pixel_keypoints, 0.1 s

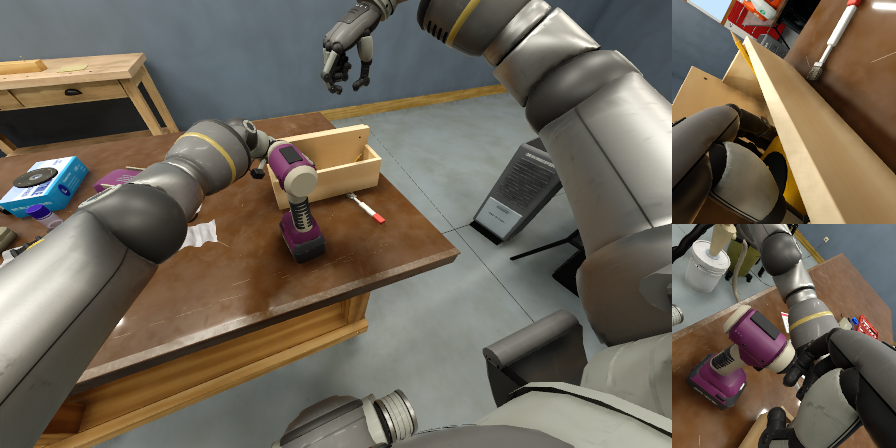R 19 -227 389, 0 68 74, -87 36 -33, 11, tips 14 22 90, 15 57 91, 5 36 62, -9 34 55, -18 33 50. L -111 -131 655, 1 47 88, -94 32 -15, 74, tips 12 7 104, 18 -80 106, 4 -80 105, -10 -78 102, -23 -78 91. Camera 1328, 0 -67 -74

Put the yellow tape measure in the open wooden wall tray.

R513157499t500500499i500500500m500500499r500500499l499500500 L454391515449443515474431511t499476503i500511501m500513499r501505500l500500500
